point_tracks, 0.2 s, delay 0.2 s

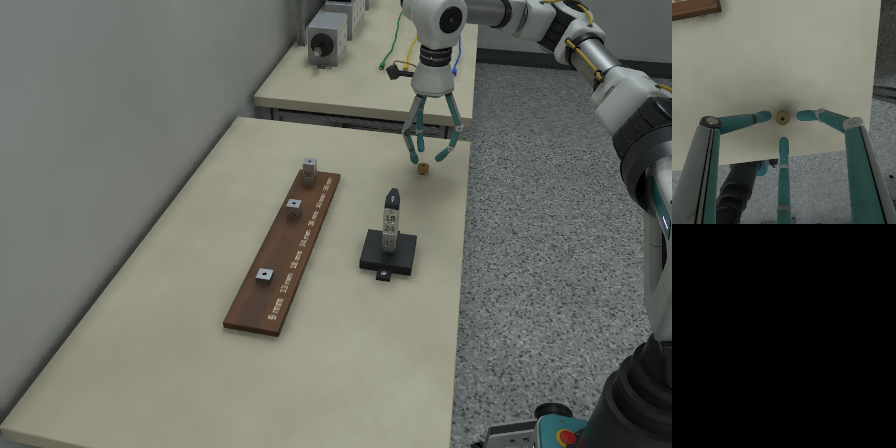R 189 -148 1203, 0 79 61, 78 -39 50, 43, tips 0 -28 200, 24 14 199, -24 14 199. Base. Camera 667, 0 -79 -61
0: (429.7, 100.5, 1.130)
1: (413.6, 157.8, 1.187)
2: (434.4, 148.1, 1.219)
3: (0.000, -0.028, 0.200)
4: (0.024, 0.014, 0.199)
5: (-0.024, 0.014, 0.199)
base: (0.000, 0.000, 0.000)

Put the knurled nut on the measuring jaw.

0: (429.1, 111.9, 1.142)
1: (412.6, 167.9, 1.200)
2: (433.3, 157.9, 1.232)
3: (0.000, -0.028, 0.199)
